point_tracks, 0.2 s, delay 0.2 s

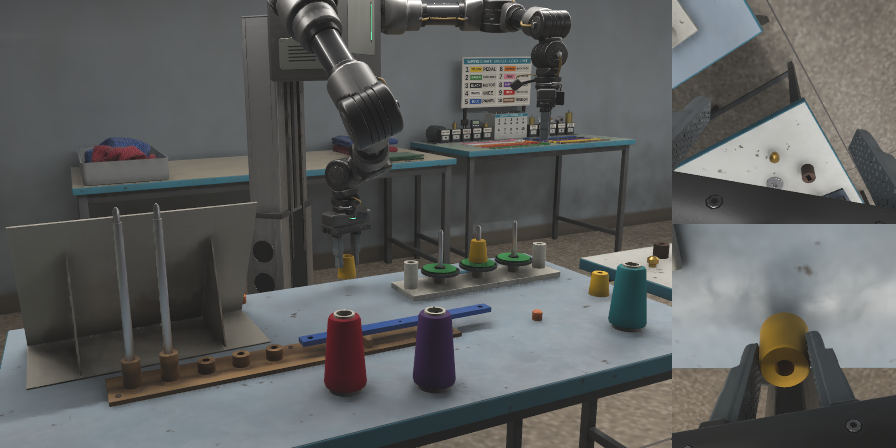R 26 87 1508, 2 97 23, -81 15 -57, 35. L 573 -248 1752, 2 97 22, 35 -21 91, 110. Camera 485, -2 -98 -22
0: (345.3, 210.1, 1.480)
1: (355.3, 257.8, 1.523)
2: (336.7, 262.0, 1.492)
10: (546.3, 87.9, 1.725)
11: (545.1, 130.6, 1.811)
12: (542.9, 134.7, 1.692)

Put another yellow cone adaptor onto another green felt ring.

0: (351.4, 189.2, 1.471)
1: (360.2, 238.0, 1.512)
2: (343.9, 241.3, 1.485)
10: (546.3, 87.9, 1.725)
11: (545.0, 130.6, 1.811)
12: (542.9, 134.7, 1.692)
